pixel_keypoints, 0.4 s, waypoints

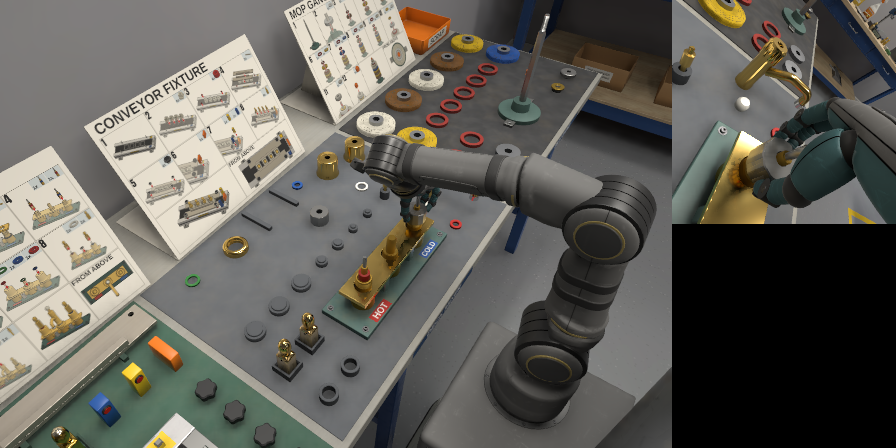R 153 -25 970, 0 69 72, 76 -47 45, 38, tips 12 14 105, 20 64 105, 6 65 105. Base. Camera 779, -1 -69 -72

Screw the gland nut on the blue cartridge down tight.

R586406500568492498590468502t501498500i500503500m500502500 B500500500
